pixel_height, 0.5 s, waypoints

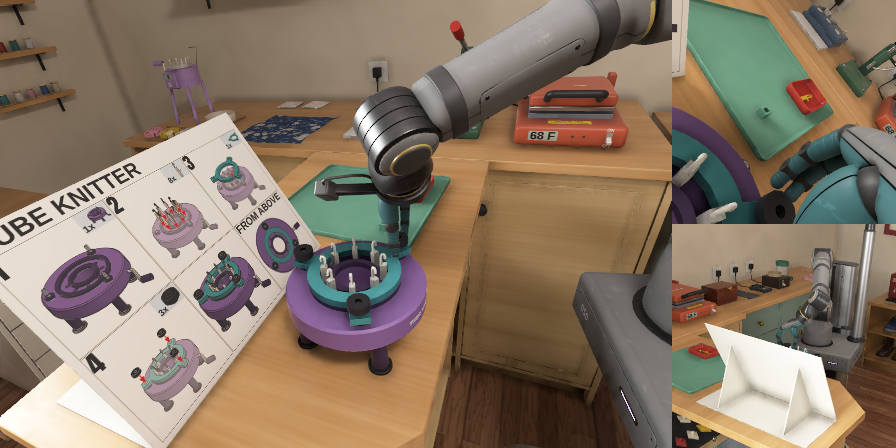R 52 304 447, 0 100 0, 22 0 98, 36, tips 12 15 105, 18 64 106, 3 64 106. Base. Camera 425, -6 52 85, 99 11 0

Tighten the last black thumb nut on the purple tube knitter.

R396238121500364499500t500500500i500500500m500500500 B500500500
